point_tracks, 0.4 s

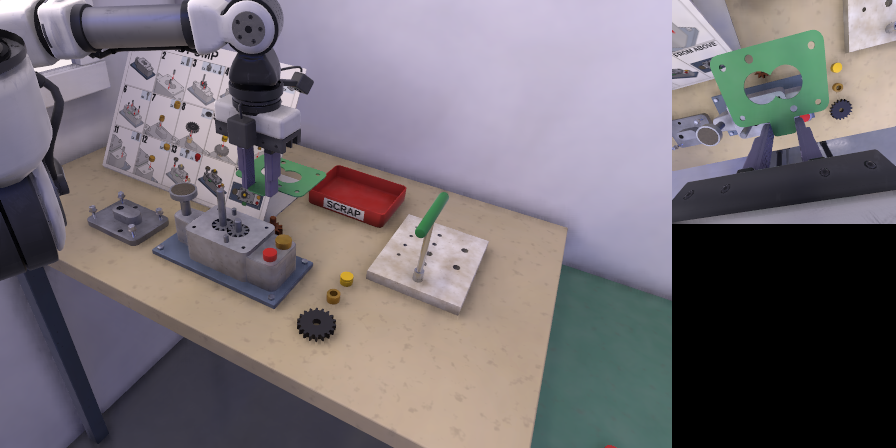R -113 -61 675, -6 81 58, 88 32 -35, 31. Base. Camera 517, 7 -81 -58
0: (256.0, 104.3, 0.604)
1: (245.1, 177.1, 0.684)
2: (273.3, 187.2, 0.666)
base: (0.000, 0.000, 0.000)

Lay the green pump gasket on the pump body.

0: (206.0, 108.3, 0.583)
1: (200.8, 183.6, 0.661)
2: (227.6, 193.6, 0.644)
